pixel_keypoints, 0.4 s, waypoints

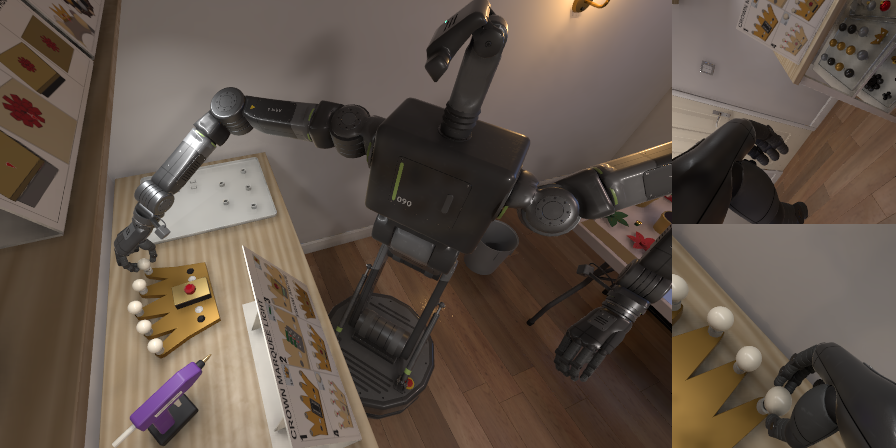R -553 111 968, -5 66 75, -82 41 -41, 30, tips 15 22 124, 24 68 125, 6 67 126, -10 40 66, -21 39 60. L 526 305 745, 0 92 38, 93 -14 33, 60, tips 15 -9 124, 21 -84 125, 4 -84 125, -12 -85 122, -27 -84 111. Base. Camera 896, 5 -65 -75

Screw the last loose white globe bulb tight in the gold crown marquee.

R290517500313554493301557508t502520496i499493498m500492496r500500497l500500497 L752638500748697500723712500t500500500i500500500m500500500r500499500l499497498 B500500500
